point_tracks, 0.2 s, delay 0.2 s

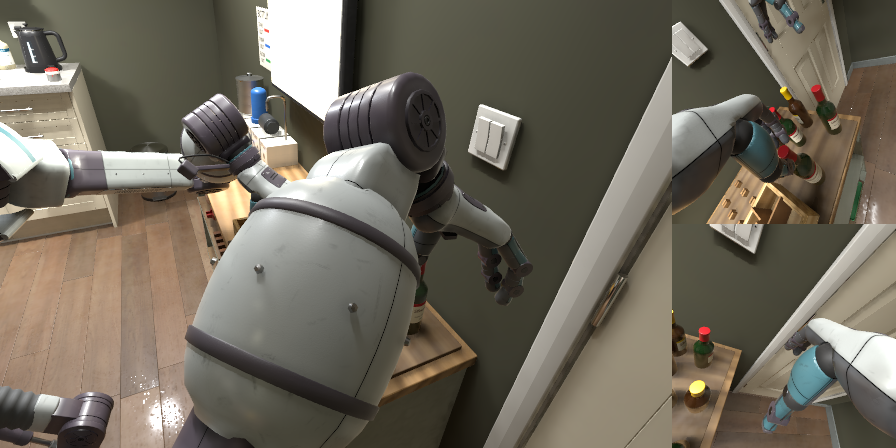R 145 85 486, -4 84 54, 99 -6 16, 119, tips 21 -13 152, 30 130 154, 6 130 155. L -96 48 710, 1 85 53, -97 -13 22, 31, tips 21 -33 153, 30 -83 155, 5 -84 154. Base. Camera 1397, 4 -84 -54
0: (467.6, 209.2, 0.422)
1: (395.2, 293.4, 0.475)
2: (495.6, 284.1, 0.497)
3: (0.021, -0.013, 0.152)
4: (0.030, 0.130, 0.154)
5: (0.006, 0.130, 0.155)
10: (278.8, 192.2, 0.646)
11: (271.8, 246.4, 0.716)
12: (296.8, 250.4, 0.705)
13: (0.021, -0.033, 0.153)
14: (0.030, -0.083, 0.155)
15: (0.005, -0.084, 0.154)
base: (0.000, 0.000, 0.000)

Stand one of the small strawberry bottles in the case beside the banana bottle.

0: (467.5, 209.0, 0.421)
1: (395.1, 293.3, 0.475)
2: (495.5, 284.0, 0.497)
10: (279.0, 198.9, 0.654)
11: (275.5, 252.5, 0.722)
12: (293.6, 255.4, 0.713)
13: (0.021, -0.040, 0.153)
14: (0.030, -0.075, 0.155)
15: (0.005, -0.078, 0.154)
